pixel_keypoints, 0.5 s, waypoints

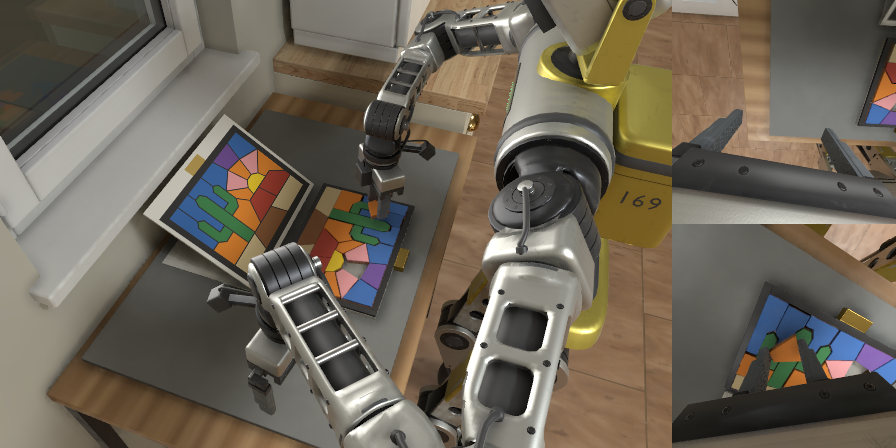R 83 -39 1068, 0 66 75, 34 71 -62, 38. L -58 194 722, -1 66 75, 50 -65 58, 110. Base. Camera 839, 0 -66 -75

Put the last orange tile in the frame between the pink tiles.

R531445447517502446538523458 B500500500
